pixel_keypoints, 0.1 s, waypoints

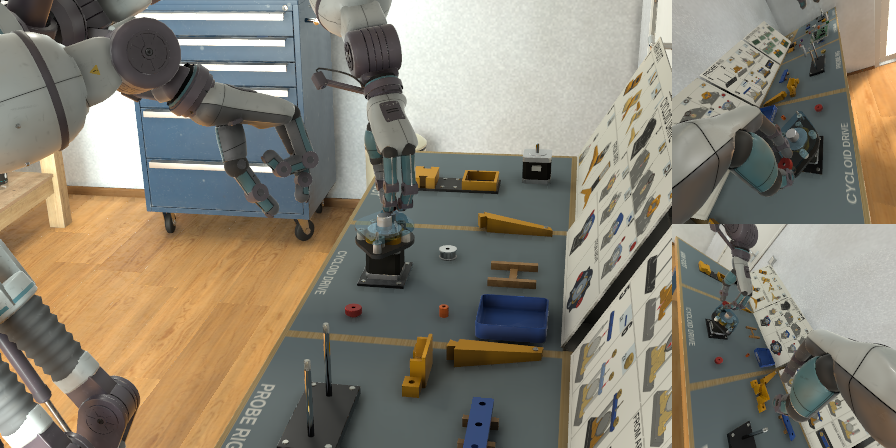R -65 -36 1256, 33 92 23, 85 -39 36, 11, tips 22 36 153, 23 81 155, 9 54 92. L 91 -42 1650, 4 93 38, -35 -34 87, 16, tips 21 -39 153, 33 -75 154, 9 -76 154. Base. Camera 691, -4 -93 -37

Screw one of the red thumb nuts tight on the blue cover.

R416322500436464500461447501t500499500i500500500m500500499 L553356500552456496556464503t501486496i499506498m500506498 B500500500
